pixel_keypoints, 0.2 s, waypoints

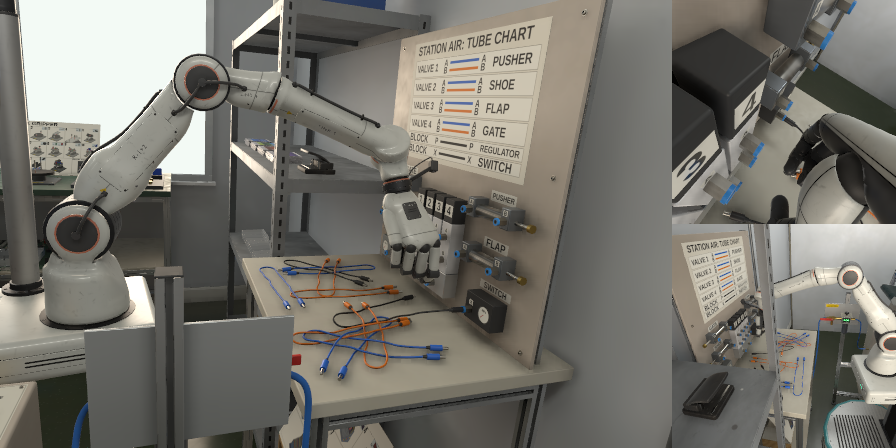R 179 112 1078, -3 83 56, 36 53 -77, 17, tips 24 39 155, 24 94 157, 9 62 105, -14 57 93, -30 55 85. Base. Camera 1311, 8 -97 -24

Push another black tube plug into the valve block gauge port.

R568508545563569533574581528t500500500i500500500m500500500r500500500l501500499
